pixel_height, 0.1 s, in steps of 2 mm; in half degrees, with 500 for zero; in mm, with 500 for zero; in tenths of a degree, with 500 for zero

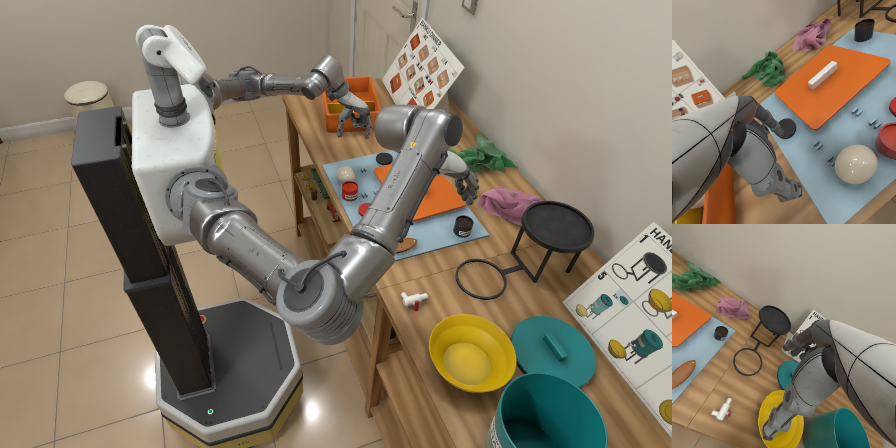R 214 678 730, 0 100 0, 96 0 28, 104, tips 9 -10 133, 25 112 135, 7 113 135, -11 113 131. L 64 937 1317, -11 98 -14, -98 -12 -13, 49, tips 11 -6 134, 16 -96 136, 7 -47 80, -11 -44 71. Base. Camera 1919, 0 72 69, 100 0 0

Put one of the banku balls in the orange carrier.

R436196621500500500500 L353139491497519502499t500499500i500500500m500500500r500500499
